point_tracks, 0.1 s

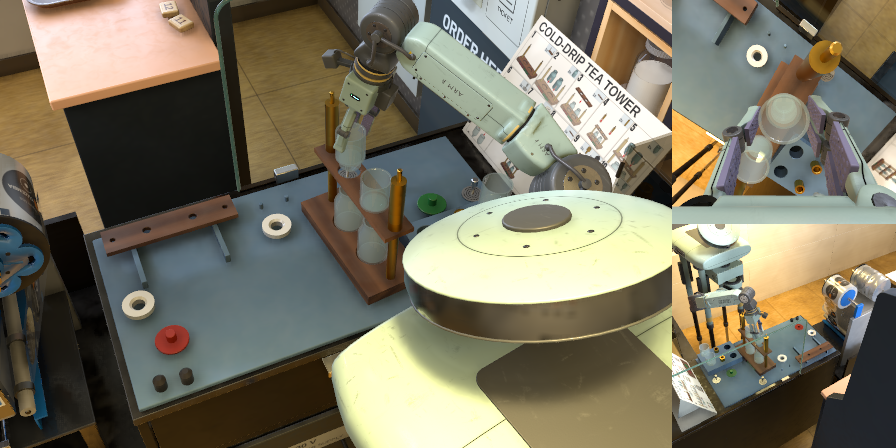R 26 -159 1288, -22 55 80, 52 -63 58, 53. Base. Camera 1111, 0 -67 -74
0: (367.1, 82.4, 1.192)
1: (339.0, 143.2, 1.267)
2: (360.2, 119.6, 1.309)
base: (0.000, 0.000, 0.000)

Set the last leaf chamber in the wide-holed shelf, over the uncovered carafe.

0: (367.0, 85.0, 1.196)
1: (340.3, 144.2, 1.274)
2: (359.0, 123.2, 1.311)
